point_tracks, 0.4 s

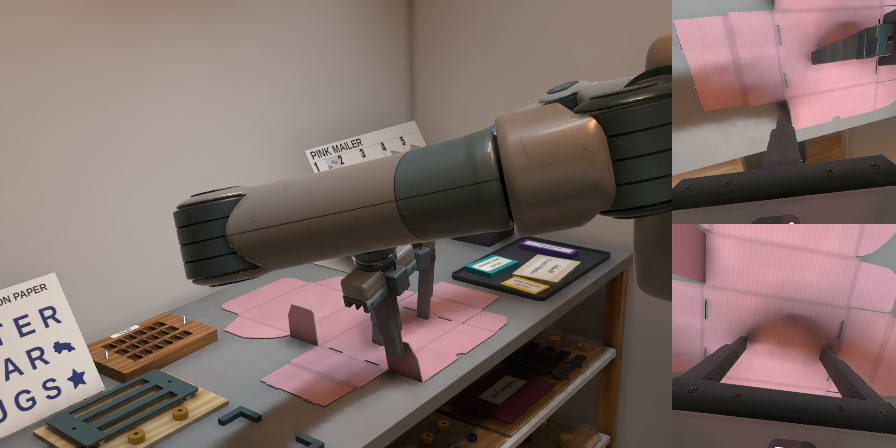R 122 185 1505, -1 94 34, 65 -25 72, 128. L 94 200 1309, 20 86 46, 62 -47 62, 0. Base. Camera 646, -4 -95 -30
0: (403.4, 263.4, 1.465)
1: (376.4, 337.6, 1.452)
2: (423.7, 310.3, 1.558)
10: (380.8, 285.6, 1.254)
11: (397.1, 344.1, 1.316)
12: (390.0, 351.2, 1.303)
base: (0.000, 0.000, 0.000)

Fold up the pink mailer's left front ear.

0: (404.3, 269.4, 1.468)
1: (377.2, 343.5, 1.456)
2: (424.3, 315.9, 1.562)
10: (402.7, 291.2, 1.306)
11: (417.9, 346.4, 1.369)
12: (411.2, 353.4, 1.356)
base: (0.000, 0.000, 0.001)
